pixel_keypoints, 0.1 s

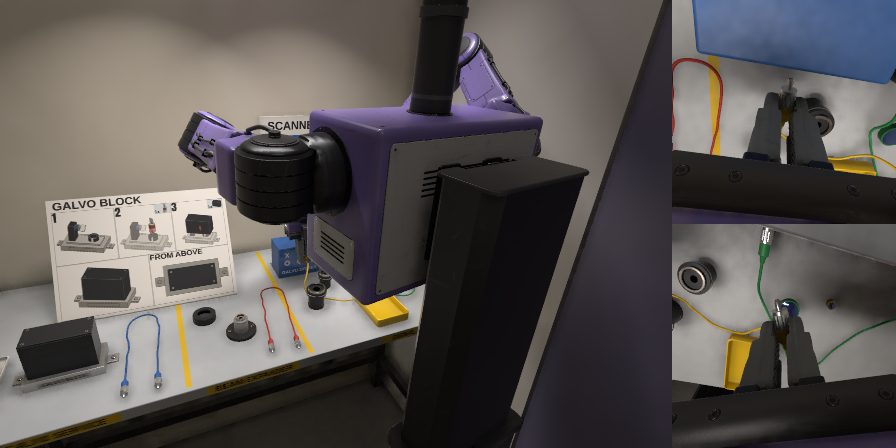R 84 22 1121, -5 91 42, 65 -29 70, 12. L -91 94 1107, 0 91 42, 91 -17 38, 13. Base. Camera 627, 5 -91 -41

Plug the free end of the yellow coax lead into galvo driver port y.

R531452500525511504530508496 L465505514470559512463561516 B500500500
